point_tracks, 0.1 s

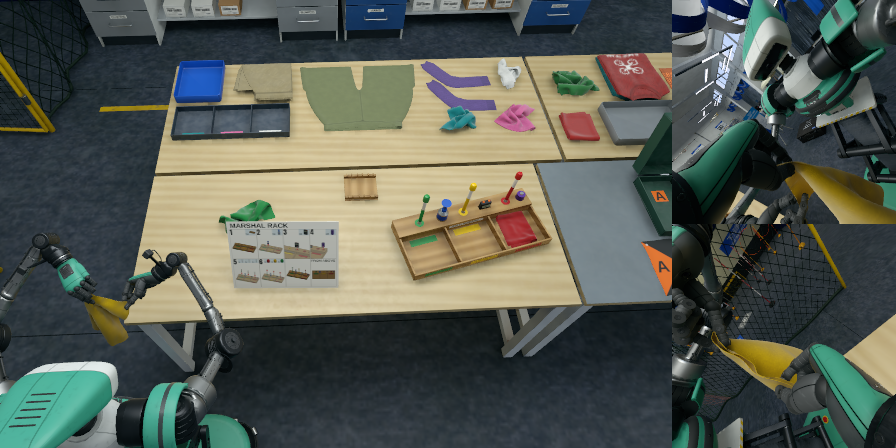R -693 270 1537, -33 89 -31, -85 -14 50, 0, tips 15 42 123, 17 54 124, 7 45 63, -10 43 56, -22 42 51. L -757 235 1439, 38 68 63, -50 -42 76, 0, tips 16 -38 124, 17 -50 125, 7 -45 63, -10 -43 56, -22 -42 51. Base. Camera 1725, 0 -53 -84
0: (142.1, 271.2, 1.574)
1: (127.2, 305.4, 1.532)
2: (123.4, 304.0, 1.542)
3: (0.015, 0.042, 0.123)
4: (0.017, 0.054, 0.124)
5: (0.007, 0.045, 0.063)
6: (-0.010, 0.043, 0.056)
7: (-0.022, 0.042, 0.051)
10: (61.3, 275.3, 1.364)
11: (90.2, 297.1, 1.446)
12: (90.8, 300.6, 1.431)
13: (0.016, -0.038, 0.124)
14: (0.017, -0.050, 0.125)
15: (0.007, -0.045, 0.063)
16: (-0.010, -0.043, 0.056)
17: (-0.022, -0.042, 0.051)
base: (0.000, 0.000, 0.000)

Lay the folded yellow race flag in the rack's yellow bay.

0: (145.4, 270.1, 1.554)
1: (128.8, 304.2, 1.525)
2: (125.3, 302.1, 1.535)
3: (0.020, 0.074, 0.105)
4: (0.023, 0.023, 0.105)
6: (-0.011, 0.043, 0.056)
7: (-0.021, 0.041, 0.052)
10: (61.4, 275.3, 1.363)
11: (90.3, 297.2, 1.446)
12: (90.9, 300.7, 1.431)
13: (0.020, -0.075, 0.104)
14: (0.024, -0.016, 0.103)
15: (0.007, -0.044, 0.063)
16: (-0.011, -0.042, 0.056)
17: (-0.021, -0.041, 0.051)
